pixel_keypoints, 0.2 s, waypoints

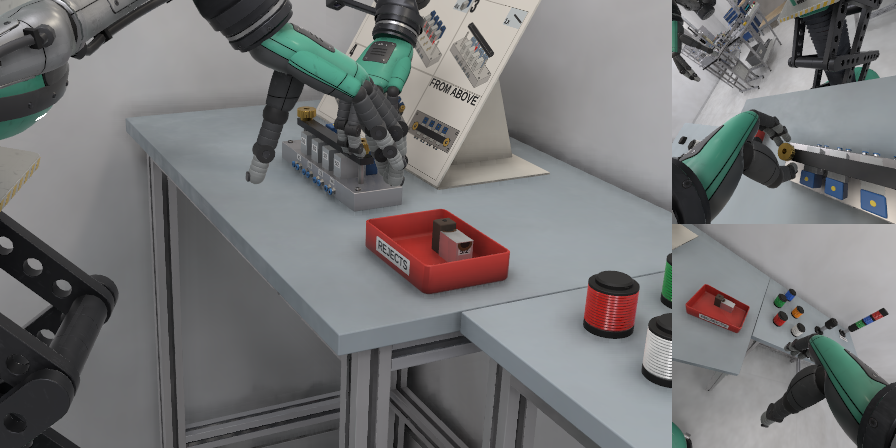R -11 -49 894, -2 93 37, 98 -4 17, 96, tips 15 -12 123, 21 106 124, 4 106 125, -13 107 122, -28 104 102. L 35 -107 1332, -3 93 37, 44 -32 84, 34, tips 15 -22 124, 24 -71 125, 6 -71 125, -10 -41 66, -21 -39 60. Camera 466, 2 -93 -36

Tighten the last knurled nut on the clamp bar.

R489214500421419500550412500 L528242500525367503524386496t500500500i500500500m500501500l501500500
